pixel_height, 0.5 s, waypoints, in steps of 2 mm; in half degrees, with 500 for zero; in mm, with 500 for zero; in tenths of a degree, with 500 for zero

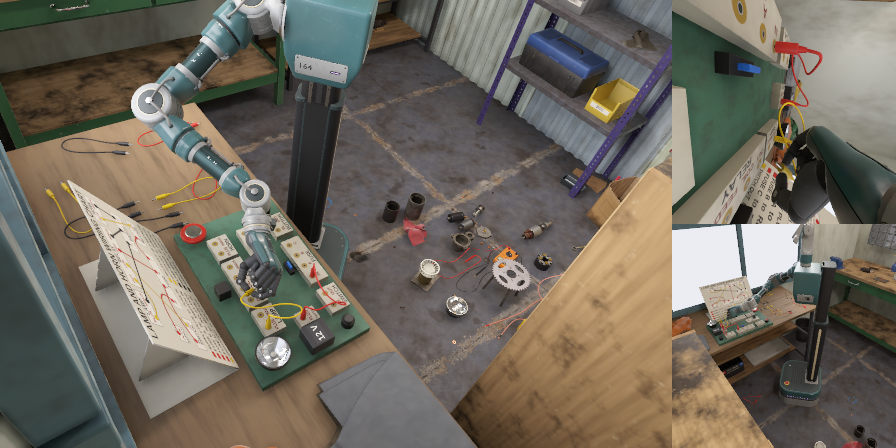R -65 936 607, -44 53 -73, 83 -6 -55, 2, tips 19 34 107, 19 56 107, 7 45 63, -10 43 56, -22 42 51. Base. Camera 1791, 10 74 67, 99 -14 0

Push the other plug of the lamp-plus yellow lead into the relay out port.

R252283435511478499498t500505498i501494496m500500500r500499501l500500500 B500500499
